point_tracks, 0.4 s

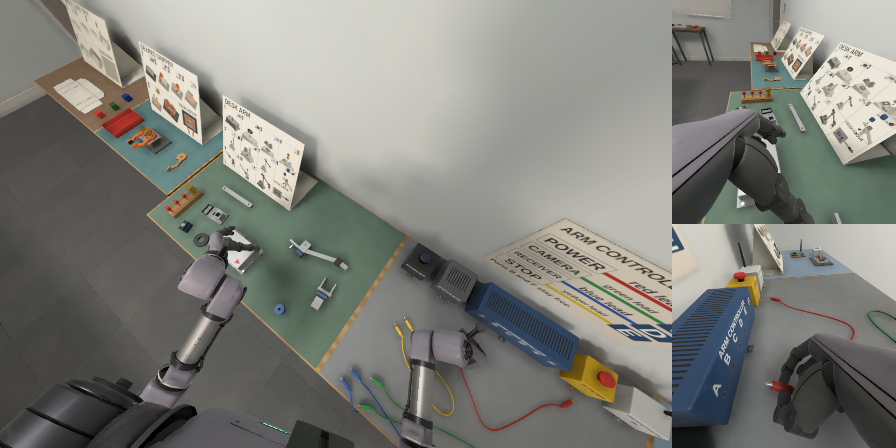R 427 366 721, 36 -9 93, 55 82 -14, 0, tips 15 36 108, 22 54 109, 5 45 62, -12 43 55, -28 41 50. L -293 48 705, 43 -7 90, 82 44 -36, 96, tips 15 12 123, 26 -105 124, 5 -106 125, -16 -106 122, -40 -102 103. Base. Head 17 66. Camera 1655, 0 -41 -91
0: (476.2, 361.7, 0.609)
1: (465.9, 334.1, 0.722)
2: (469.8, 339.7, 0.719)
3: (0.015, 0.036, 0.108)
4: (0.022, 0.054, 0.109)
5: (0.005, 0.045, 0.062)
6: (-0.012, 0.043, 0.055)
7: (-0.028, 0.041, 0.050)
10: (205.9, 244.0, 0.597)
11: (254.8, 247.1, 0.684)
12: (230.1, 230.0, 0.726)
13: (0.015, 0.012, 0.123)
14: (0.026, -0.105, 0.124)
15: (0.005, -0.106, 0.125)
16: (-0.016, -0.106, 0.122)
17: (-0.040, -0.102, 0.103)
base: (0.000, 0.000, 0.000)
head: (0.298, 1.146)

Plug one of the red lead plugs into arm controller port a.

0: (479.7, 356.5, 0.612)
1: (465.8, 332.3, 0.729)
2: (470.0, 337.7, 0.725)
3: (0.020, 0.046, 0.102)
4: (0.021, 0.044, 0.102)
